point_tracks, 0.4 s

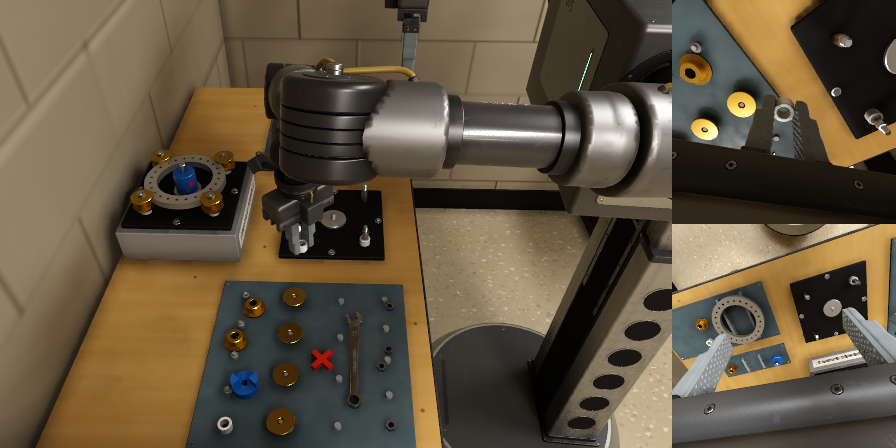R 125 -304 933, 0 73 68, -10 68 -73, 110. L -60 32 915, 0 74 68, 76 -44 48, 19. Base. Camera 727, 0 -73 -68
0: (413.5, -22.0, 0.852)
1: (406.4, 34.1, 0.981)
2: (406.6, 66.8, 0.886)
10: (296.7, 187.0, 0.834)
11: (308.9, 236.6, 0.924)
12: (291.2, 246.8, 0.906)
base: (0.000, 0.000, 0.000)

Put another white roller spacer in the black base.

0: (413.5, -22.1, 0.851)
1: (406.4, 34.1, 0.980)
2: (406.6, 66.7, 0.886)
10: (294.8, 166.1, 0.871)
11: (302.3, 217.7, 0.958)
12: (293.4, 222.5, 0.948)
